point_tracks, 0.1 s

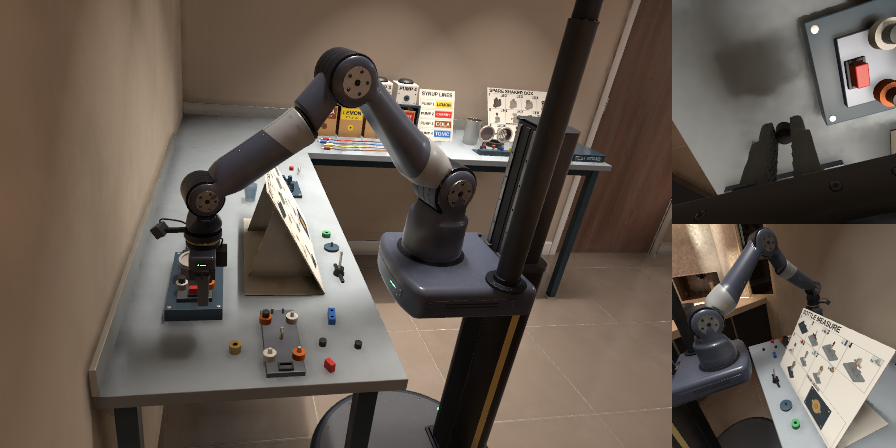R -265 145 993, -11 90 43, -20 -44 87, 15. Base. Camera 676, 11 -90 -43
0: (202.1, 242.8, 0.942)
1: (202.0, 300.6, 0.978)
2: (202.6, 290.6, 1.008)
base: (0.000, 0.000, 0.000)

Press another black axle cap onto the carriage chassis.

0: (220.1, 251.5, 0.928)
1: (219.4, 307.6, 0.971)
2: (219.5, 301.7, 0.988)
